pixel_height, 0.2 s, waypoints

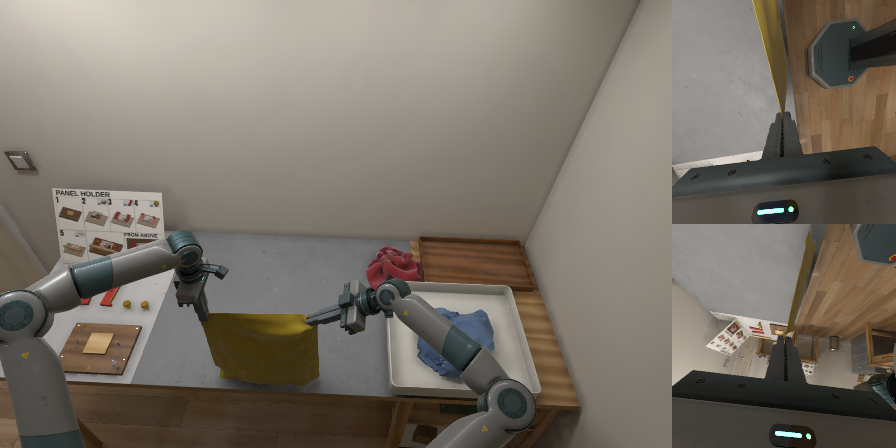R -49 1027 665, -78 61 11, -10 5 -99, 2. L -348 1029 678, 0 100 -6, -4 -6 -100, 2. Base. Camera 1349, 1 70 71, 100 -2 0

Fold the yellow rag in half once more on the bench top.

R312310309496504500498 L207307307493500500498 B500500500
